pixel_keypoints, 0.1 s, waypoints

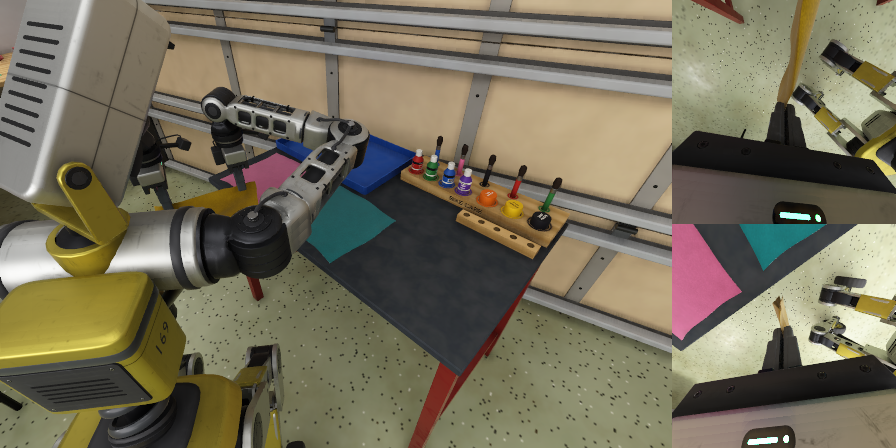R -245 -101 855, 3 75 66, 43 59 -69, 2. L -406 -46 799, 3 75 66, 43 58 -69, 2. Base. Camera 648, -3 -75 -66

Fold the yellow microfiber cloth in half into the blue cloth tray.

R395377500404436503407444497 L312405500332475497331465503 B500500556
